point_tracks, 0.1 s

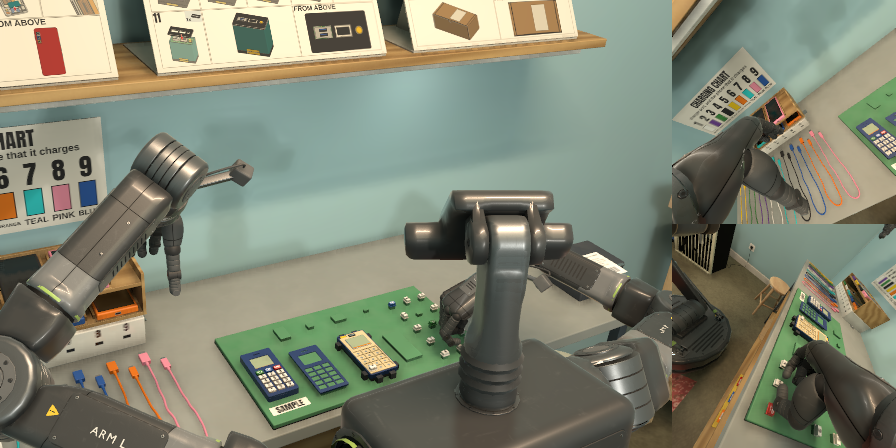R 236 227 1410, -7 89 46, -90 14 -41, 1, tips 18 35 107, 18 59 108, 7 43 74, -10 40 66, -21 39 60. L -249 61 1064, -6 89 46, 49 43 -76, 96, tips 15 12 123, 21 -106 124, 4 -106 125, -13 -107 122, -28 -104 102. Base. Camera 864, 6 -89 -46
0: (469.3, 289.4, 1.356)
1: (464.3, 341.8, 1.415)
2: (454.9, 344.2, 1.406)
3: (0.018, 0.035, 0.107)
4: (0.018, 0.059, 0.108)
5: (0.007, 0.043, 0.074)
6: (-0.010, 0.040, 0.066)
7: (-0.021, 0.039, 0.060)
10: (156.9, 189.7, 1.009)
11: (173.9, 285.8, 1.020)
12: (148.5, 247.3, 1.108)
13: (0.015, 0.012, 0.123)
14: (0.021, -0.106, 0.124)
15: (0.004, -0.106, 0.125)
16: (-0.013, -0.107, 0.122)
17: (-0.028, -0.104, 0.102)
base: (0.000, 0.000, 0.000)

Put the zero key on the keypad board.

0: (469.0, 289.7, 1.356)
1: (464.1, 342.1, 1.415)
2: (454.9, 344.5, 1.406)
3: (0.018, 0.035, 0.106)
6: (-0.010, 0.041, 0.065)
10: (156.8, 189.7, 1.009)
11: (173.9, 285.8, 1.021)
12: (148.4, 247.3, 1.109)
